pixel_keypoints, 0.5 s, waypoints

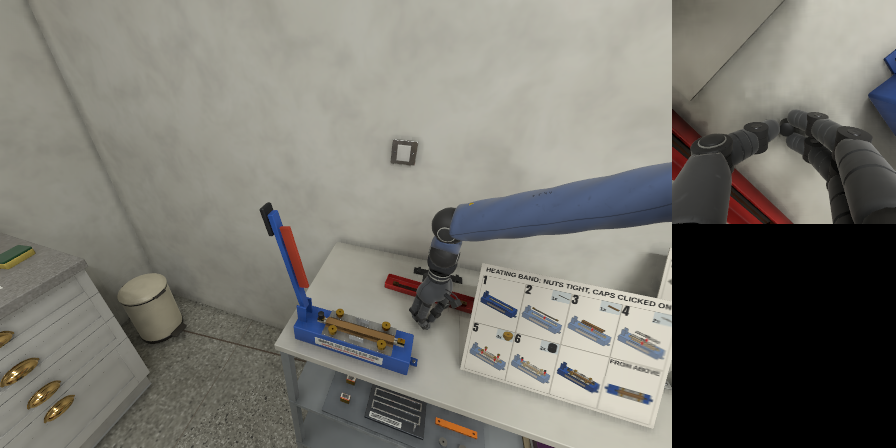R 292 301 898, 1 84 54, -91 24 -35, 7, tips 0 -17 177, 15 13 179, -15 14 179. Camera 762, 0 -84 -54

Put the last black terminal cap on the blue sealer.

R599583467594624468590628470t500503499i500498499m500500499
